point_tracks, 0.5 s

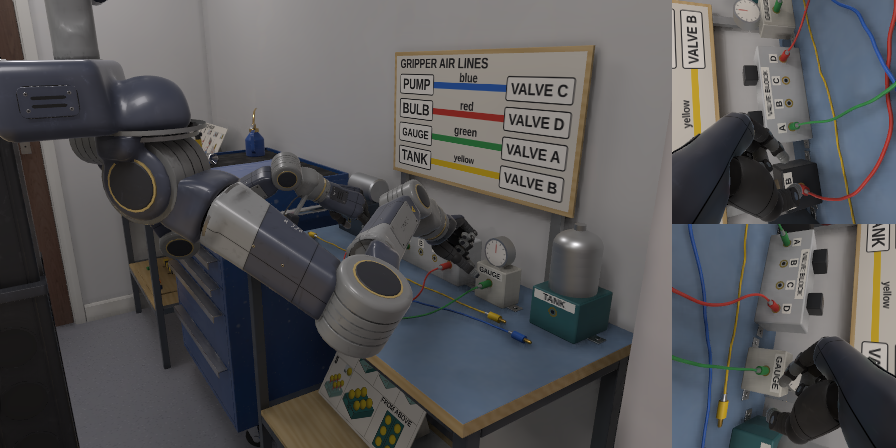R 261 83 1008, 72 68 17, 7 -31 95, 15, tips 15 26 124, 15 68 126, 6 43 73, -10 40 66, -21 40 59. L 48 3 1275, 26 47 84, -94 -8 34, 15, tips 15 -26 124, 15 -68 125, 6 -44 73, -10 -41 65, -22 -39 59. Base. Camera 495, -2 -95 -30
0: (427.0, 224.1, 0.988)
1: (471.1, 269.6, 0.991)
2: (468.0, 262.7, 1.025)
3: (0.015, 0.026, 0.124)
4: (0.015, 0.068, 0.126)
5: (0.006, 0.043, 0.073)
6: (-0.010, 0.040, 0.066)
7: (-0.021, 0.040, 0.059)
10: (342.4, 199.6, 1.174)
11: (348.0, 223.8, 1.281)
12: (361.6, 225.0, 1.269)
13: (0.015, -0.026, 0.124)
14: (0.015, -0.068, 0.125)
15: (0.006, -0.044, 0.073)
16: (-0.010, -0.041, 0.065)
17: (-0.022, -0.039, 0.059)
base: (0.000, 0.000, 0.000)

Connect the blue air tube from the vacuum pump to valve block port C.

0: (440.8, 228.1, 0.990)
1: (481.9, 279.5, 0.967)
2: (484.9, 272.5, 0.998)
5: (0.006, 0.043, 0.074)
10: (332.4, 201.3, 1.194)
11: (325.3, 225.3, 1.300)
12: (339.6, 224.9, 1.301)
13: (0.016, -0.026, 0.124)
15: (0.006, -0.044, 0.074)
16: (-0.010, -0.040, 0.066)
